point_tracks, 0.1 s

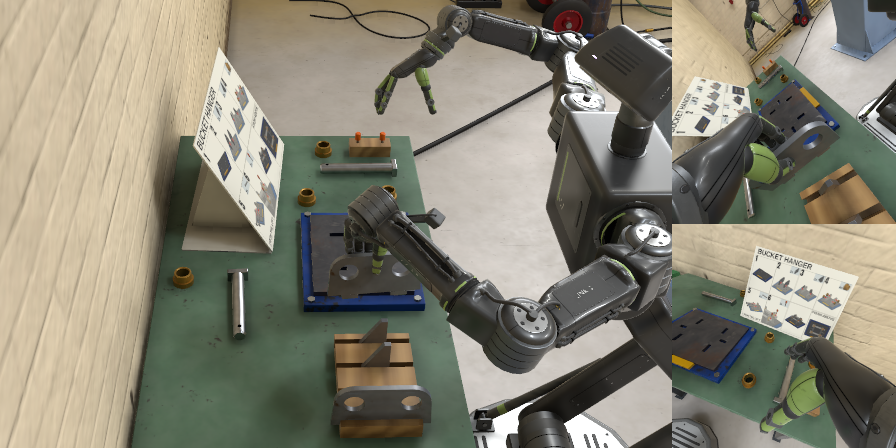R 160 -259 2037, -1 98 22, -100 0 -6, 96, tips 15 -12 123, 21 106 124, 4 106 125, -13 107 122, -28 104 102. L 70 72 1618, -2 80 60, 0 60 -80, 4, tips 17 -37 124, 23 -56 125, 4 -55 125, -12 -54 121, -27 -53 109. Base. Camera 2072, 3 -79 -61
0: (407.1, 54.2, 2.010)
1: (431.1, 108.3, 2.040)
2: (380.1, 108.1, 2.033)
3: (0.015, -0.012, 0.123)
4: (0.021, 0.106, 0.124)
5: (0.004, 0.106, 0.125)
6: (-0.013, 0.107, 0.122)
7: (-0.028, 0.104, 0.102)
10: (377.4, 209.5, 1.545)
11: (374.5, 267.7, 1.608)
12: (374.0, 259.1, 1.627)
13: (0.017, -0.037, 0.124)
14: (0.023, -0.056, 0.125)
15: (0.004, -0.055, 0.125)
16: (-0.012, -0.054, 0.121)
17: (-0.027, -0.053, 0.109)
base: (0.000, 0.000, 0.000)

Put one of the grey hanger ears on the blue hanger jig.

0: (407.2, 54.5, 2.011)
1: (431.1, 108.6, 2.041)
2: (380.1, 108.3, 2.034)
10: (375.3, 191.3, 1.584)
11: (372.4, 247.9, 1.649)
12: (372.2, 241.0, 1.665)
13: (0.018, -0.064, 0.111)
14: (0.020, -0.041, 0.118)
15: (0.004, -0.049, 0.122)
16: (-0.012, -0.051, 0.120)
17: (-0.027, -0.052, 0.109)
